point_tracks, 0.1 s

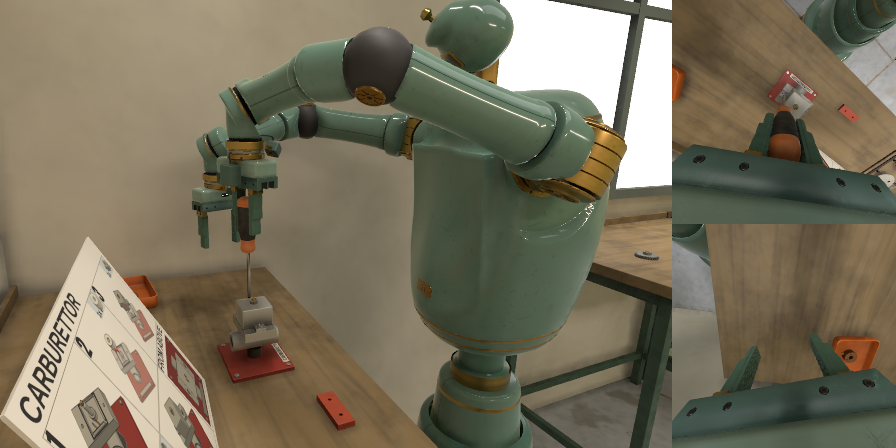R -263 36 1046, -3 97 23, -70 15 -70, 70. L -159 4 822, -2 97 24, 77 17 -62, 29. Base. Camera 444, 3 -97 -23
0: (218.1, 186.5, 1.018)
1: (236.5, 235.3, 1.077)
2: (202.0, 242.0, 1.014)
10: (245.1, 157.9, 0.793)
11: (255.7, 227.5, 0.807)
12: (238.1, 222.8, 0.837)
base: (0.000, 0.000, 0.000)

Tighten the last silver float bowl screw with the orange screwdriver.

0: (218.2, 186.6, 1.018)
1: (236.6, 235.3, 1.077)
2: (202.1, 242.0, 1.014)
10: (244.8, 160.5, 0.795)
11: (250.0, 228.5, 0.817)
12: (242.8, 226.6, 0.829)
